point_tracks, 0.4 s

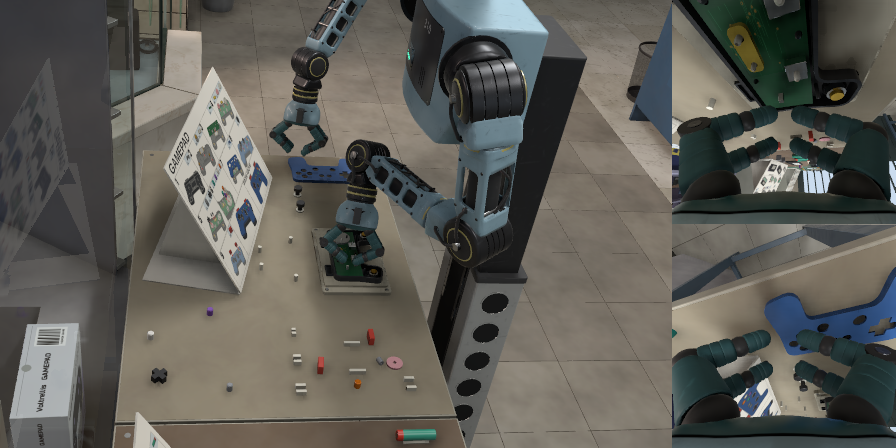R -94 -163 1979, -16 92 35, 98 18 -4, 22, tips 19 -19 109, 19 19 109, -19 19 109, -19 -19 109. L 25 86 1649, -17 98 9, 98 18 -4, 11, tips 19 14 109, 19 -13 109, -19 -13 109, -19 14 109. Base. Camera 1069, 12 -80 -58
0: (302.6, 105.4, 1.938)
1: (286.8, 152.9, 1.980)
2: (304.1, 156.1, 1.979)
3: (0.019, -0.019, 0.109)
4: (0.019, 0.019, 0.109)
5: (-0.019, 0.019, 0.109)
6: (-0.019, -0.019, 0.109)
10: (358.1, 207.0, 1.638)
11: (355.2, 267.8, 1.649)
12: (339.9, 265.1, 1.650)
13: (0.019, 0.014, 0.109)
14: (0.019, -0.013, 0.109)
15: (-0.019, -0.013, 0.109)
16: (-0.019, 0.014, 0.109)
base: (0.000, 0.000, 0.000)

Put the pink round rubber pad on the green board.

0: (257.1, 100.9, 1.928)
1: (241.7, 148.1, 1.973)
2: (258.9, 151.8, 1.970)
4: (0.019, 0.020, 0.109)
6: (-0.019, -0.019, 0.110)
10: (358.0, 207.1, 1.638)
11: (355.0, 267.9, 1.649)
12: (339.8, 265.1, 1.650)
14: (0.019, -0.013, 0.108)
